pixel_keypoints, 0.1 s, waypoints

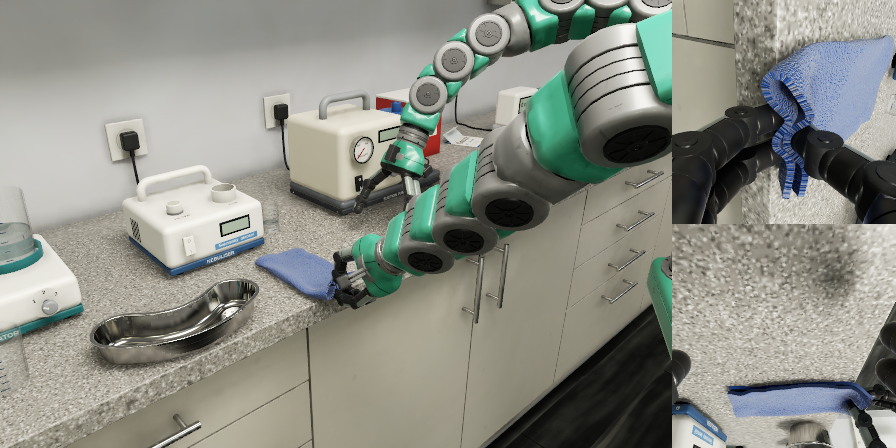R 88 -16 1048, -36 93 6, 64 30 -71, 110, tips 0 -64 146, 12 63 147, -12 63 147. L 9 102 885, -47 38 80, -44 -88 16, 0, tips 0 10 147, 12 -6 148, -12 -6 147. Camera 473, -2 -91 -41

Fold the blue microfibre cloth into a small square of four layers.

R567400500523474498567501502i500500500m500500500 L526503512492551507497566504t500474485i500523488m500518491
